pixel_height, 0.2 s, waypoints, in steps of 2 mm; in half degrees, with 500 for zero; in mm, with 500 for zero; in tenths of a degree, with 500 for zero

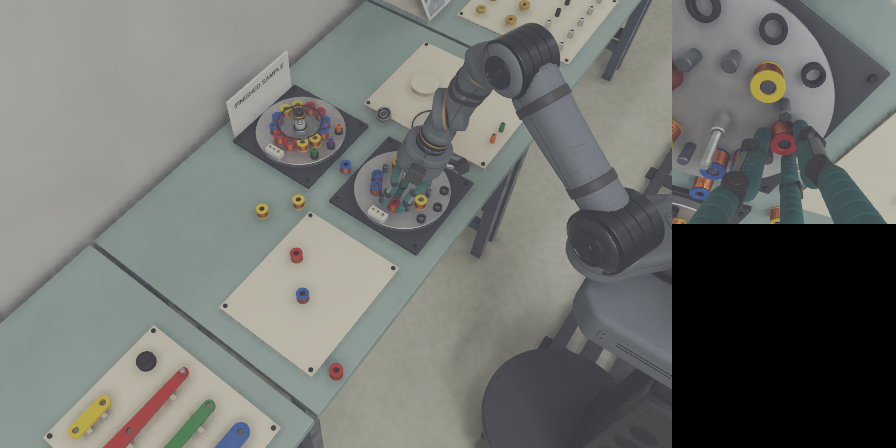R 109 1132 797, -30 96 -2, 59 16 -79, 27. Base. Camera 2035, -2 84 55, 100 2 0

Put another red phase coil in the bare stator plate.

R395201450502500500508 B500500500
